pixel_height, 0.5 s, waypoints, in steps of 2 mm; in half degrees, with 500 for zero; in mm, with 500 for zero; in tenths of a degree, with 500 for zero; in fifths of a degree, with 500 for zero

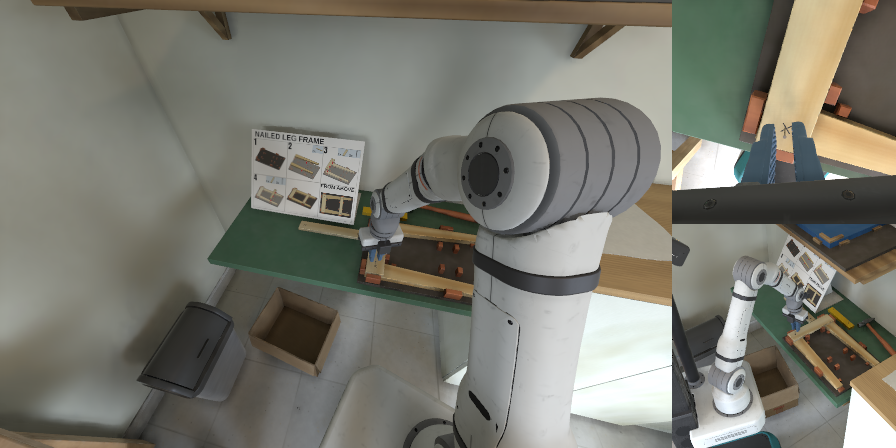R 119 606 431, -1 100 4, 99 0 16, 14. Base. Head 29 47. Camera 1508, 0 73 68, 100 0 0

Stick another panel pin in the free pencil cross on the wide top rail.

R376246473500500500500 B500500500 E501500
